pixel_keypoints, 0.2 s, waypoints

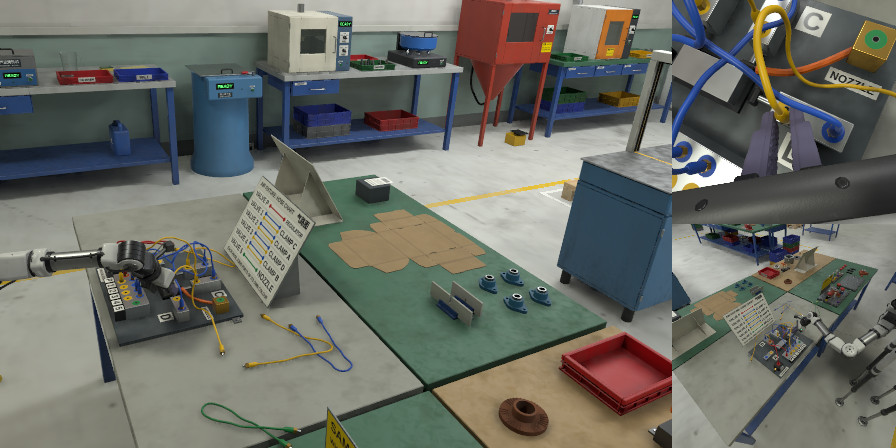R -479 190 1678, 21 49 85, 91 22 -36, 13. Base. Camera 1003, 5 -90 -43

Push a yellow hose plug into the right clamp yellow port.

R319568507336592505341595508 B500500500
